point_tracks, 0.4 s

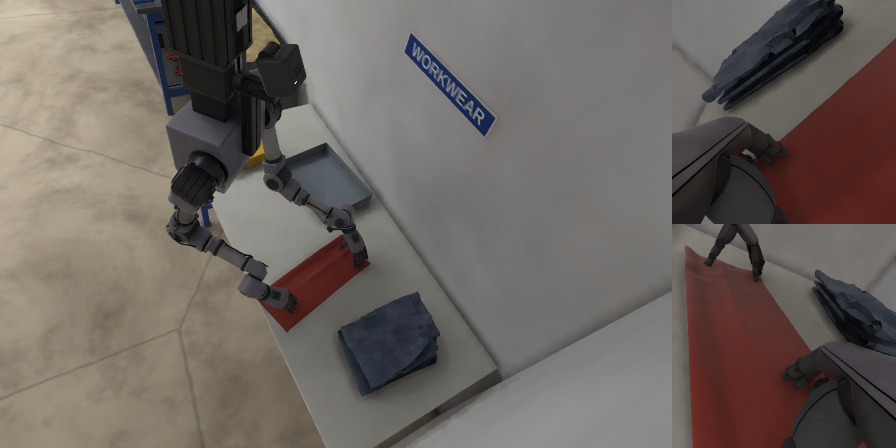R -232 308 1712, -12 43 89, 99 9 9, 96, tips 16 -8 123, 26 105 125, 5 107 125, -16 106 122, -40 103 103. L 60 145 1881, -14 58 80, -60 -70 39, 96, tips 15 13 123, 26 -105 125, 5 -107 125, -16 -107 122, -40 -102 103. Base. Camera 2415, 16 -56 -81
0: (278.4, 289.8, 1.605)
1: (264.1, 297.2, 1.707)
2: (292.6, 299.4, 1.717)
3: (0.016, -0.008, 0.123)
4: (0.026, 0.105, 0.125)
5: (0.005, 0.107, 0.125)
6: (-0.016, 0.106, 0.122)
7: (-0.040, 0.103, 0.103)
10: (353.0, 240.9, 1.784)
11: (340.5, 246.1, 1.904)
12: (356.3, 264.8, 1.858)
13: (0.015, 0.013, 0.123)
14: (0.026, -0.105, 0.125)
15: (0.005, -0.107, 0.125)
16: (-0.016, -0.107, 0.122)
17: (-0.040, -0.102, 0.103)
base: (0.000, 0.000, 0.000)

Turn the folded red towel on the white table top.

0: (274.9, 289.9, 1.606)
1: (262.2, 294.3, 1.715)
2: (290.2, 298.5, 1.719)
3: (0.015, -0.008, 0.123)
5: (0.005, 0.106, 0.125)
6: (-0.016, 0.105, 0.122)
10: (355.1, 244.5, 1.778)
11: (343.2, 249.0, 1.899)
12: (357.5, 268.8, 1.850)
13: (0.015, 0.012, 0.123)
14: (0.026, -0.106, 0.125)
